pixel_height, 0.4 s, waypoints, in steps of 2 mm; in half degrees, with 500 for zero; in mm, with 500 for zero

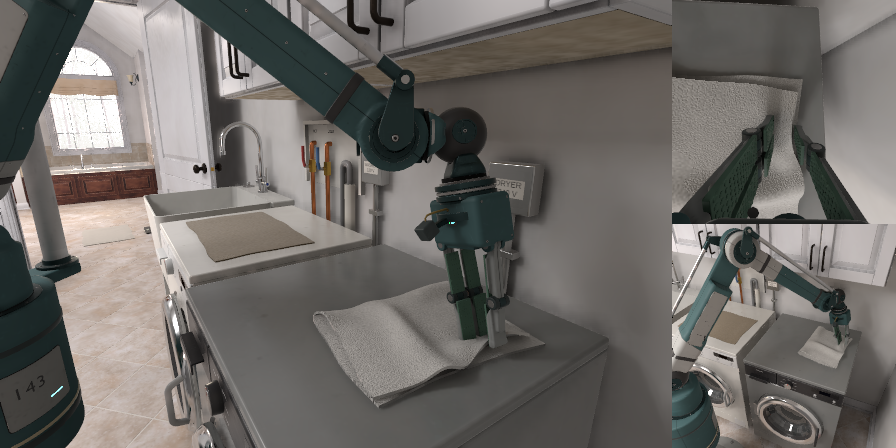R 231 313 513, 15 97 -20, 38 -24 -89, 34. Camera 1200, 0 26 96, 100 1 0

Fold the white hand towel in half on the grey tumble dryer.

R479323443469502487493
